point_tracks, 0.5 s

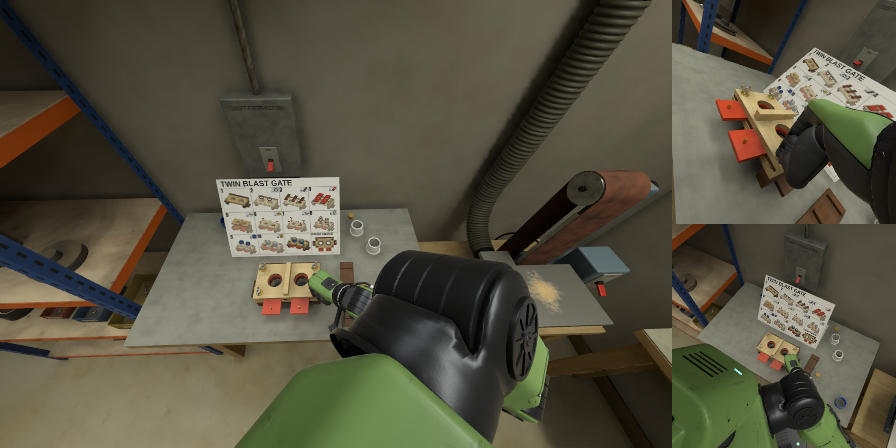R -65 216 706, -25 50 83, -66 -71 23, 0, tips 21 44 80, 18 47 124, 6 43 75, -10 40 66. Base. Head -49 52. Camera 779, 0 -62 -78
0: (321.9, 281.9, 0.606)
1: (316.1, 295.4, 0.704)
2: (311.9, 290.3, 0.708)
3: (0.021, 0.044, 0.080)
4: (0.018, 0.047, 0.124)
5: (0.006, 0.043, 0.075)
6: (-0.010, 0.040, 0.066)
base: (0.000, 0.000, 0.000)
head: (-0.849, 0.900)

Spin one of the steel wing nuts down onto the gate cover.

0: (316.0, 278.1, 0.612)
1: (311.2, 291.3, 0.711)
2: (307.2, 286.3, 0.715)
3: (0.022, 0.045, 0.081)
4: (0.017, 0.046, 0.124)
